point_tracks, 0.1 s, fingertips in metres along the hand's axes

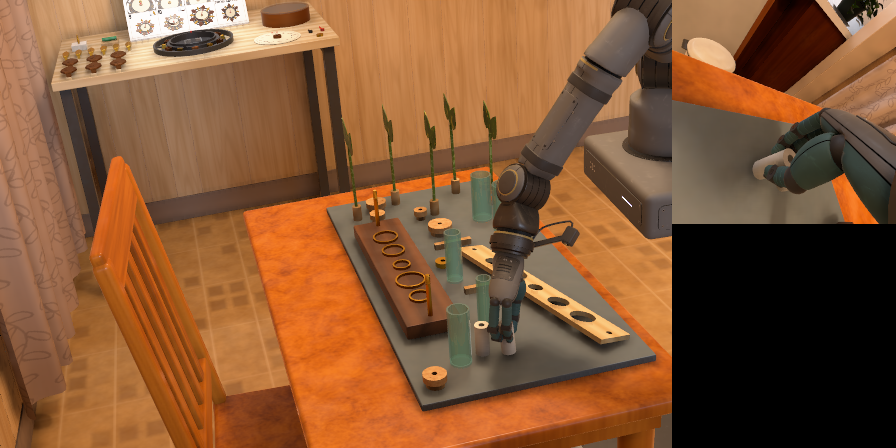R 259 161 1430, 11 89 43, -51 42 -75, 13, tips 13 27 104, 18 51 105, 4 53 105. Base. Camera 845, -11 -89 -43
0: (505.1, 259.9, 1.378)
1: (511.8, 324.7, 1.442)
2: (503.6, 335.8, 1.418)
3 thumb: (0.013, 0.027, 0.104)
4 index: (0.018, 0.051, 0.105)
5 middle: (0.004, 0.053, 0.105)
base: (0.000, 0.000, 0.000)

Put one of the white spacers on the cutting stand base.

0: (505.1, 247.2, 1.370)
1: (510.2, 315.0, 1.430)
2: (505.2, 321.7, 1.415)
3 thumb: (0.015, 0.044, 0.098)
4 index: (0.017, 0.041, 0.101)
5 middle: (0.004, 0.047, 0.103)
